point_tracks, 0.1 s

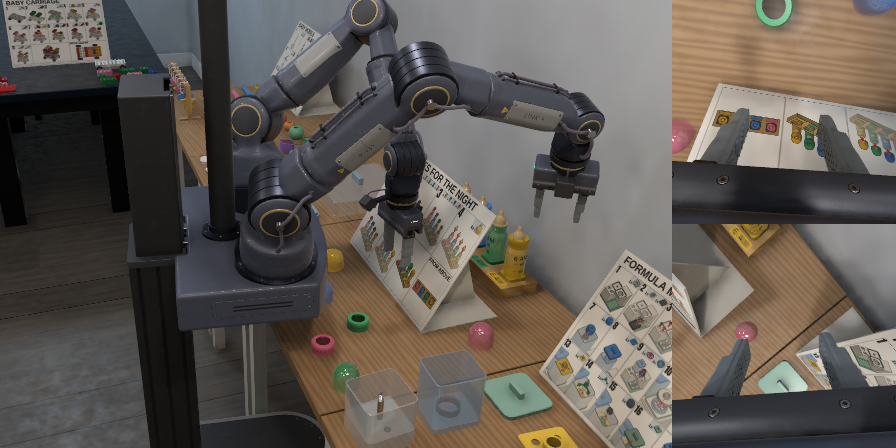R 424 -22 1405, 5 71 70, 97 14 -22, 62. L 133 64 1598, -3 88 48, -44 -44 79, 62. Base. Camera 954, 3 -88 -47
0: (566.8, 163.5, 1.321)
1: (534.2, 208.6, 1.414)
2: (578.3, 214.6, 1.396)
10: (399.9, 203.3, 1.541)
11: (386.8, 243.8, 1.630)
12: (405.7, 261.4, 1.566)
base: (0.000, 0.000, 0.000)

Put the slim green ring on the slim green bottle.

0: (566.8, 163.4, 1.321)
1: (534.2, 208.5, 1.414)
2: (578.3, 214.5, 1.397)
10: (384.2, 222.4, 1.544)
11: (373.8, 261.7, 1.634)
12: (388.3, 280.6, 1.566)
